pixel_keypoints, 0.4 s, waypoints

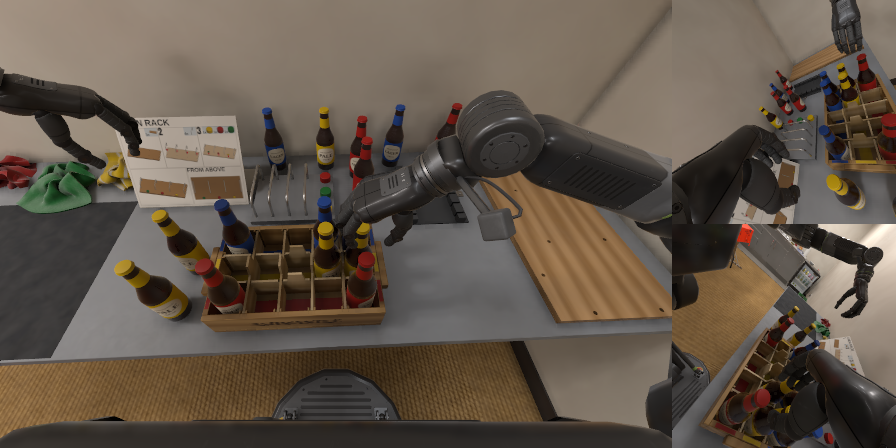R 58 25 428, -4 57 82, -100 -3 -3, 43, tips 15 18 124, 22 76 126, 4 76 125, -13 76 122, -28 77 109. L -379 -120 450, 7 57 82, -82 50 -28, 40, tips 15 -19 125, 21 -74 125, 4 -74 126, -13 -75 122, -28 -76 110. Base. Head 0 52. Camera 1427, 0 -61 -79

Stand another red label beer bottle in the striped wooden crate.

R556358650561454593526436633t500500500i500500500m500500500r500500500l500499500 L212289501260407499300382502t500500500m500500500r500500500l500501500 B500500500 E499500
